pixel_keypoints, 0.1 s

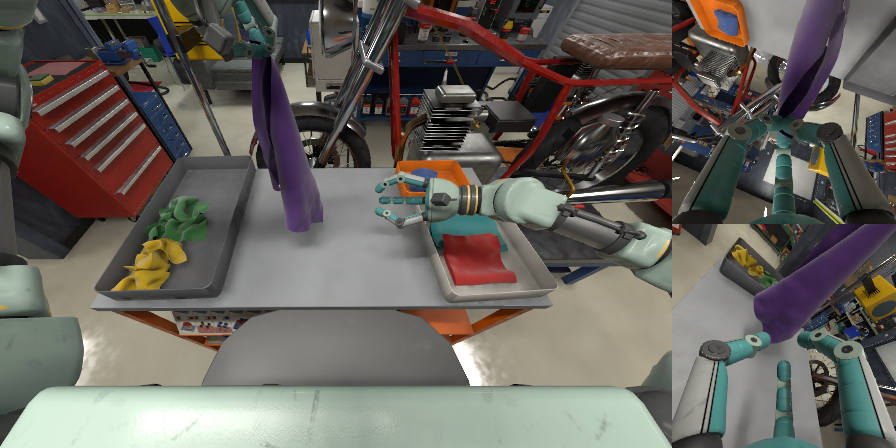R 105 -53 502, -92 -4 39, 20 -90 38, 36, tips 0 -26 146, 23 13 147, -23 13 147. L -116 -265 335, 21 -1 98, -66 74 15, 0, tips 0 5 144, 7 -4 146, -9 -6 147. Base. Head 0 52. Camera 1486, 0 -61 -79

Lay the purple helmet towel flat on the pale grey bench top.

R600462504540480497544444505t500500500i500500500m500500500 L357116502419243501425224503t500498500i496503498m506504496 B500500500 E500500
